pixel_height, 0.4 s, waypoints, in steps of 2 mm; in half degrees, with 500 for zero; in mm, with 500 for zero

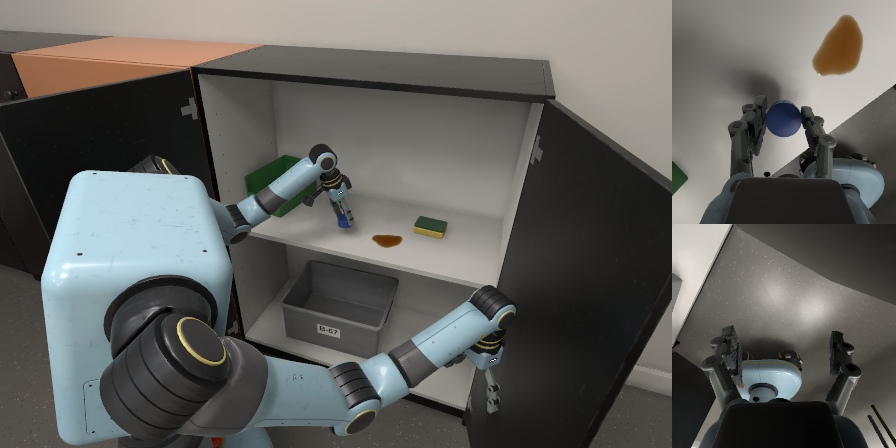R 288 774 573, 0 100 0, 39 0 -92, 104. L 29 666 1110, 31 94 14, 44 -1 -90, 44. Camera 1336, -1 53 85, 100 1 0

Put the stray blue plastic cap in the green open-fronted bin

R470385281 L327180373499467504492
